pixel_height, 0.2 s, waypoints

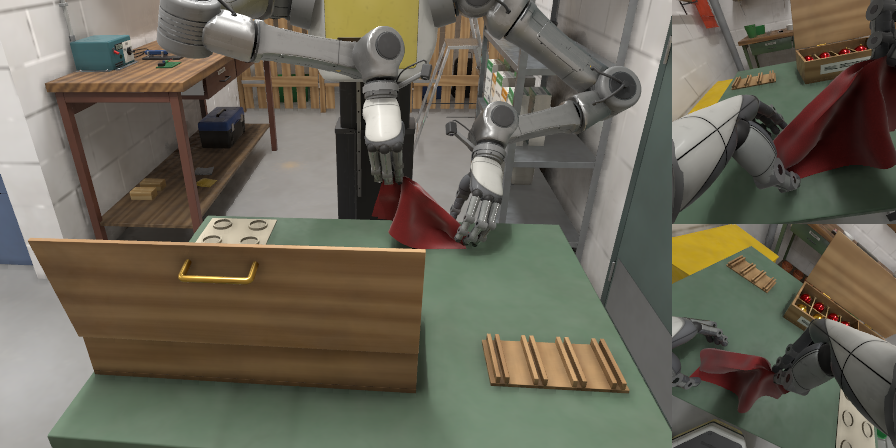R 99 393 929, 10 98 18, -11 19 -98, 0, tips 17 41 134, 25 52 135, 6 52 135, -11 51 132. L 228 507 932, -43 90 -9, -8 6 99, 75, tips 11 -5 134, 25 -97 135, 6 -97 135, -11 -97 132. Base. Camera 539, -1 47 88, 100 3 0

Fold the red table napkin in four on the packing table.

R393176146t506542477i492476487m500489493r500500500 L455225031488500499500t500499500r500500500 B500500500
